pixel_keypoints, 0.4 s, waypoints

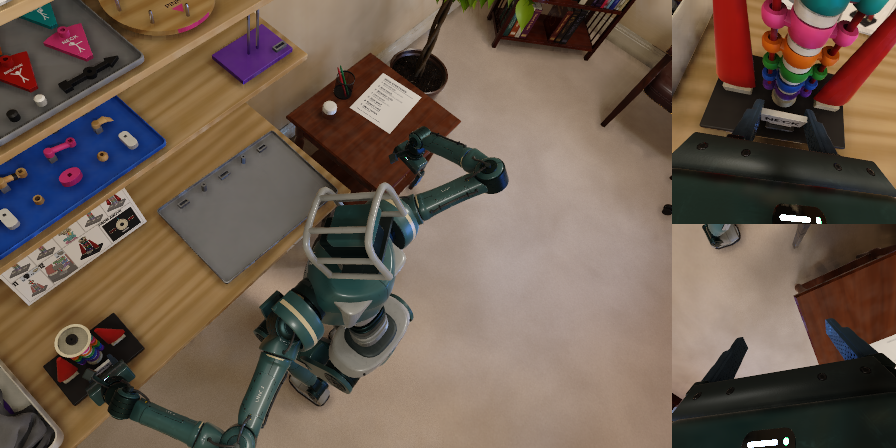R 249 -190 1819, -15 45 88, -61 -74 28, 110. L -656 398 1384, -63 -22 74, 70 -58 42, 55. Base. Camera 1553, 15 -45 -88

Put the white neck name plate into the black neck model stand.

R576393500 L279741502276699501256723504 B500500500
